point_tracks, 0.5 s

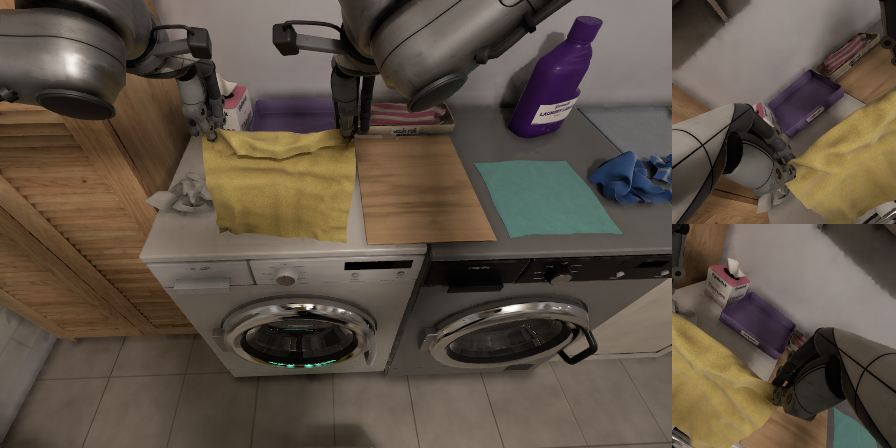R 17 -143 489, 0 66 75, -5 -75 66, 0, tips 18 48 132, 25 60 135, 6 59 134, -11 57 131. L -190 -141 492, 0 66 75, -5 75 -66, 0, tips 18 -46 133, 25 -60 136, 7 -58 135, -11 -54 132. Base. Head 0 49. Camera 547, 0 -65 -76
0: (349.1, 41.9, 0.399)
1: (346.7, 131.5, 0.483)
2: (345.8, 124.1, 0.496)
3: (0.018, 0.048, 0.132)
4: (0.025, 0.060, 0.135)
5: (0.006, 0.059, 0.134)
6: (-0.011, 0.057, 0.131)
10: (181.8, 44.8, 0.402)
11: (207.6, 133.7, 0.485)
12: (211.6, 126.3, 0.498)
13: (0.018, -0.046, 0.133)
14: (0.025, -0.060, 0.136)
15: (0.007, -0.058, 0.135)
16: (-0.011, -0.054, 0.132)
base: (0.000, 0.000, 0.000)
head: (0.000, 0.851)

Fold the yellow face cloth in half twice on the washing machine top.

0: (349.3, 41.1, 0.392)
1: (346.8, 132.0, 0.477)
2: (345.9, 124.3, 0.490)
3: (0.019, 0.059, 0.127)
4: (0.023, 0.051, 0.132)
5: (0.006, 0.056, 0.133)
10: (179.0, 43.9, 0.395)
11: (205.8, 133.9, 0.479)
12: (209.9, 126.3, 0.492)
13: (0.019, -0.061, 0.127)
14: (0.023, -0.048, 0.131)
15: (0.006, -0.055, 0.133)
